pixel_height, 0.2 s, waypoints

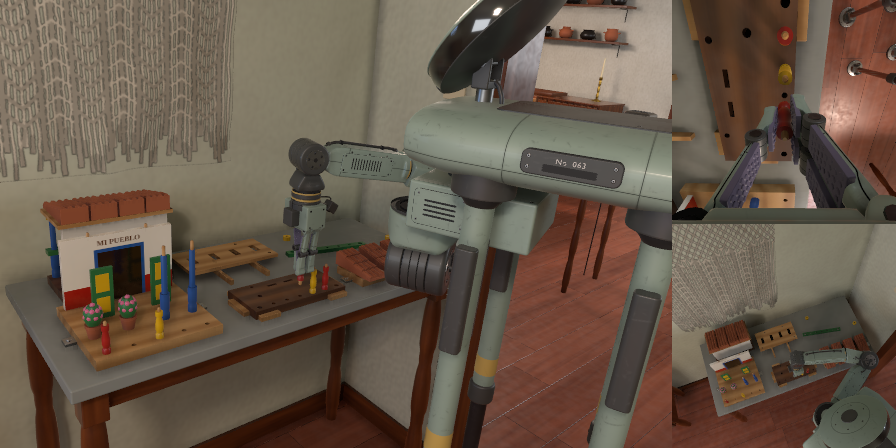R -39 512 1189, -1 100 0, 64 0 -77, 12. Base. Camera 590, 2 33 94, 100 -7 0

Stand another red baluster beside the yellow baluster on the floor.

R301269064499500499488
